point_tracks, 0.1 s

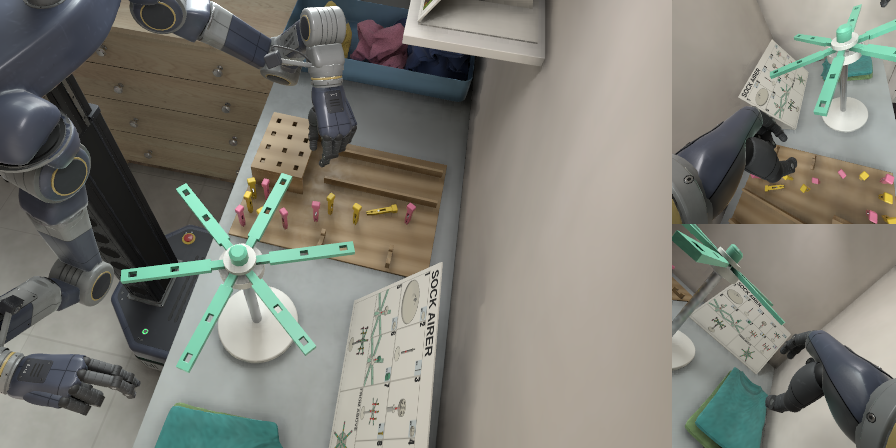R -357 266 813, 54 57 62, 84 -28 -46, 70, tips 15 4 125, 24 89 126, 6 89 125, -10 40 66, -21 39 60. L -35 -141 1016, -22 58 79, -41 -78 46, 17, tips 15 -25 124, 15 -69 125, 6 -43 74, -10 -40 66, -21 -39 60. Base. Camera 1893, 3 -51 -86
0: (44.1, 359.6, 0.738)
1: (93.7, 393.4, 0.834)
2: (129.8, 386.0, 0.792)
3: (0.015, 0.004, 0.125)
4: (0.024, 0.089, 0.126)
5: (0.006, 0.089, 0.125)
6: (-0.010, 0.040, 0.066)
7: (-0.021, 0.039, 0.060)
10: (329.9, 106.7, 0.921)
11: (313.8, 145.7, 1.024)
12: (321.0, 159.0, 1.007)
13: (0.015, -0.025, 0.124)
14: (0.015, -0.069, 0.125)
15: (0.006, -0.043, 0.074)
16: (-0.010, -0.040, 0.066)
17: (-0.021, -0.039, 0.060)
base: (0.000, 0.000, 0.000)

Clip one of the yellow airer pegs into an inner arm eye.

0: (44.1, 359.8, 0.738)
1: (93.6, 393.6, 0.834)
2: (129.8, 386.2, 0.792)
6: (-0.010, 0.041, 0.066)
10: (341.4, 113.7, 0.959)
11: (323.9, 152.5, 1.059)
12: (333.5, 164.6, 1.043)
13: (0.015, -0.024, 0.124)
